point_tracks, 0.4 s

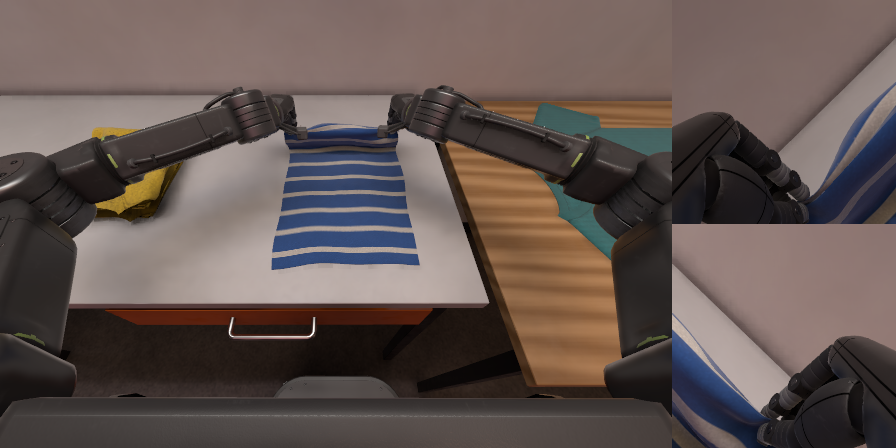R 133 -228 613, -4 21 98, -9 -97 21, 0, tips 14 31 106, 19 43 106, 4 42 106, -11 38 103, -23 40 92. L -105 -226 612, 5 21 98, -12 97 -20, 0, tips 12 -30 105, 20 -40 105, 4 -42 106, -10 -39 102, -23 -40 92. Base. Head 0 54. Camera 1269, 0 -58 -82
0: (407.6, 88.9, 0.496)
1: (392.5, 129.3, 0.611)
2: (391.3, 121.6, 0.616)
3: (0.014, 0.031, 0.106)
4: (0.019, 0.043, 0.106)
5: (0.004, 0.042, 0.106)
6: (-0.011, 0.038, 0.103)
7: (-0.023, 0.040, 0.092)
10: (276.0, 89.8, 0.494)
11: (289.3, 130.0, 0.610)
12: (290.6, 122.3, 0.614)
13: (0.012, -0.030, 0.105)
14: (0.020, -0.040, 0.105)
15: (0.004, -0.042, 0.106)
16: (-0.010, -0.039, 0.102)
17: (-0.023, -0.040, 0.092)
base: (0.000, 0.000, 0.000)
head: (0.002, 0.950)

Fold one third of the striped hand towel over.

0: (410.6, 106.1, 0.479)
1: (393.5, 139.8, 0.597)
2: (392.5, 131.4, 0.599)
3: (0.015, 0.052, 0.098)
4: (0.017, 0.032, 0.102)
5: (0.004, 0.037, 0.103)
10: (272.5, 107.2, 0.477)
11: (287.8, 140.5, 0.595)
12: (289.0, 132.1, 0.597)
13: (0.014, -0.048, 0.098)
14: (0.017, -0.031, 0.100)
15: (0.004, -0.035, 0.103)
